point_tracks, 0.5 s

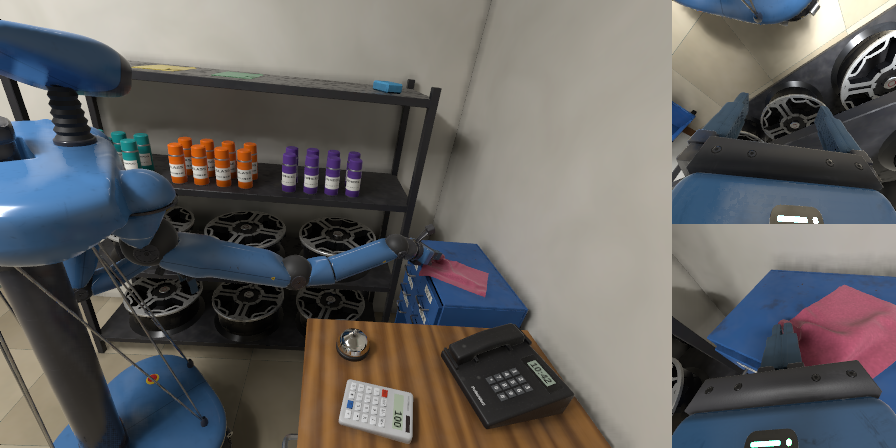R 352 108 1133, 75 18 64, 52 44 -73, 3. L -616 250 1349, 0 83 55, -72 -38 58, 94. Camera 1513, 9 -88 -47
0: (415.1, 249.4, 1.057)
1: (433.0, 252.2, 1.141)
2: (437.9, 255.5, 1.125)
10: (179.9, 260.7, 1.283)
11: (181.5, 276.3, 1.382)
12: (193.9, 289.6, 1.316)

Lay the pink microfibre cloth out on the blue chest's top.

0: (416.2, 254.6, 1.054)
1: (434.7, 257.4, 1.137)
2: (438.9, 260.4, 1.122)
10: (179.8, 260.6, 1.283)
11: (181.4, 276.2, 1.382)
12: (193.8, 289.6, 1.316)
